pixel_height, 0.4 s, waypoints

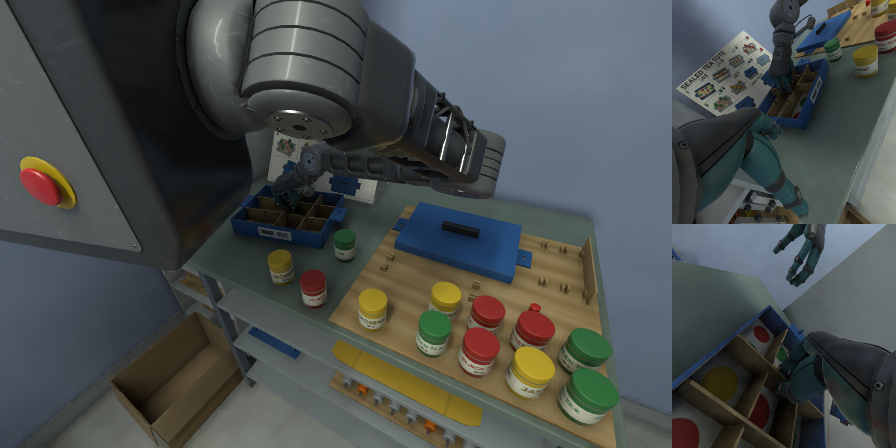R -159 484 755, -1 96 27, -95 -9 28, 0, tips 14 41 123, 24 53 124, 5 53 125, -10 43 56. L -437 418 680, 0 100 0, -86 0 -50, 96, tips 15 12 123, 21 -106 124, 4 -106 125, -13 -107 122. Base. Camera 532, -3 59 81, 100 5 0

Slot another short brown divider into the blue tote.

R289209040500500500501t502527486i496485493m501490495r500500500 L177205114 B500500500
